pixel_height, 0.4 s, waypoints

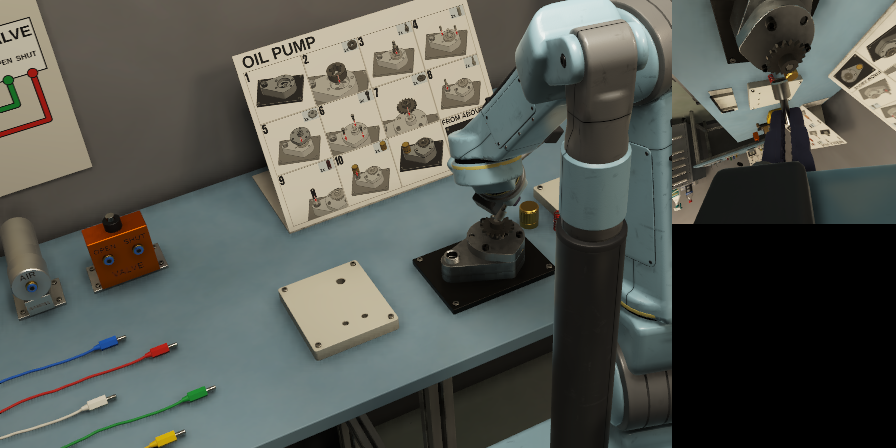R 148 826 1081, 23 79 57, -74 -24 63, 6. Camera 972, -7 61 79, 99 12 0

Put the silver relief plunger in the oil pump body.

R473200150534491459494
